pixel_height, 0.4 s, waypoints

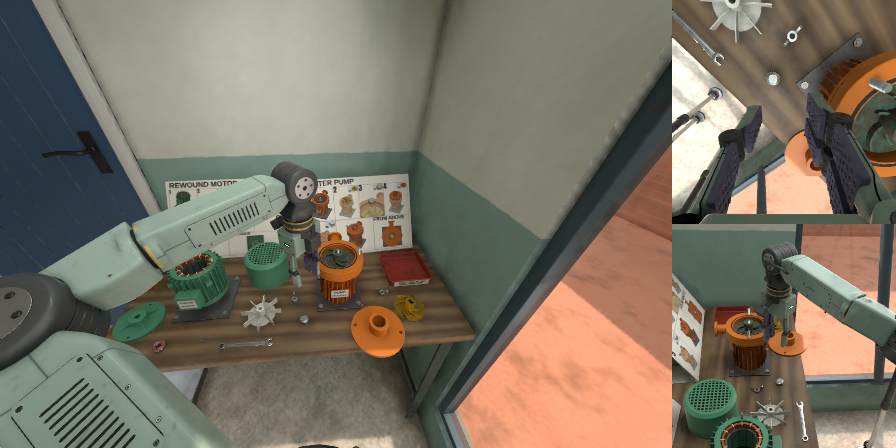R -79 417 400, 0 100 1, 58 -1 82, 43. Base. Camera 599, 0 56 83, 100 0 0

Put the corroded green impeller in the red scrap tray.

R326244223500500500503 B500500500
